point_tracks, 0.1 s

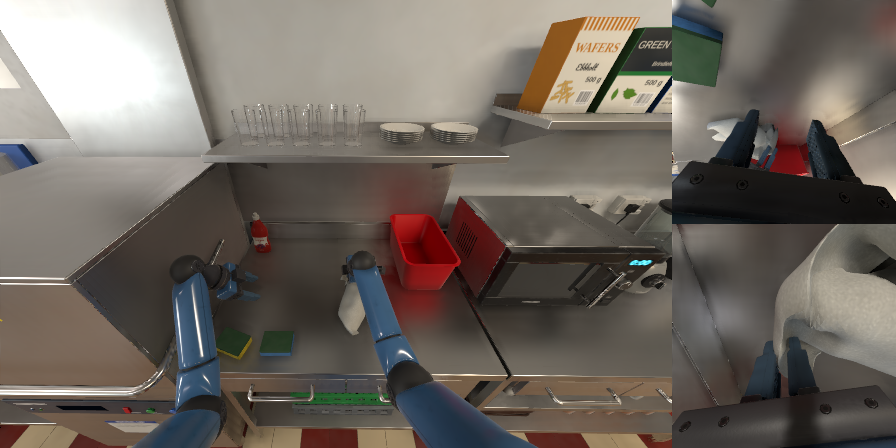R 56 194 893, -11 34 93, 10 94 -33, 14. L -270 209 733, 44 43 79, -31 -75 58, 56. Camera 774, 0 -82 -58
0: (355.1, 267.0, 0.780)
1: (348.6, 267.3, 0.898)
2: (349.6, 276.0, 0.887)
10: (221.8, 278.4, 0.638)
11: (251.5, 276.6, 0.755)
12: (253.8, 297.9, 0.711)

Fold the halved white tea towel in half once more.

0: (353.1, 267.1, 0.817)
1: (347.2, 268.2, 0.933)
2: (348.0, 275.3, 0.923)
